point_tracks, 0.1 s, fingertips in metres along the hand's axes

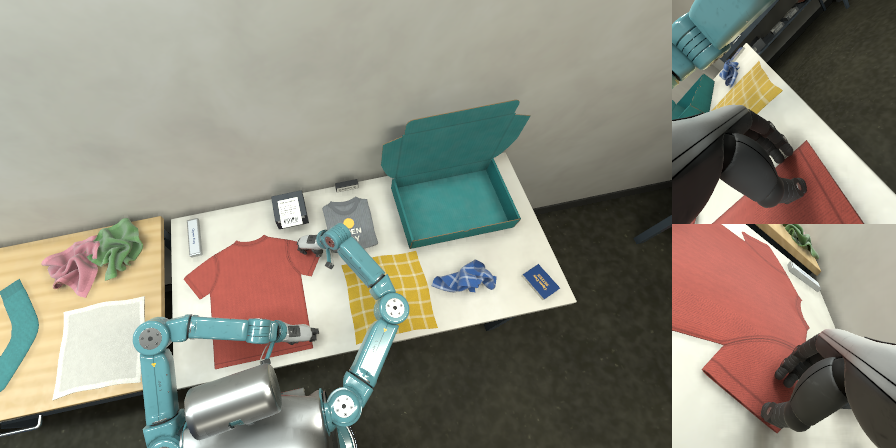R -91 106 1417, 5 42 91, -94 -28 18, 32, tips 15 23 124, 21 70 125, 4 70 125. L -108 384 1289, 5 43 90, -98 19 -4, 31, tips 15 -24 124, 21 -70 125, 4 -70 125. Base. Camera 1344, -5 -42 -90
0: (306.3, 239.3, 1.309)
1: (316.8, 253.9, 1.412)
2: (303.5, 249.8, 1.422)
3 thumb: (0.015, 0.023, 0.124)
4 index: (0.021, 0.070, 0.125)
5 middle: (0.004, 0.070, 0.125)
10: (297.6, 332.2, 1.180)
11: (294.9, 339.9, 1.288)
12: (310.1, 336.7, 1.290)
13 thumb: (0.015, -0.024, 0.124)
14 index: (0.021, -0.070, 0.125)
15 middle: (0.004, -0.070, 0.125)
base: (0.000, 0.000, 0.000)

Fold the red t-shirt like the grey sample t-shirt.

0: (306.4, 239.6, 1.312)
1: (316.9, 254.2, 1.416)
2: (303.7, 250.0, 1.425)
4 index: (0.021, 0.071, 0.125)
5 middle: (0.004, 0.071, 0.125)
10: (297.7, 332.3, 1.183)
11: (294.9, 340.0, 1.290)
12: (310.2, 336.8, 1.292)
13 thumb: (0.015, -0.023, 0.124)
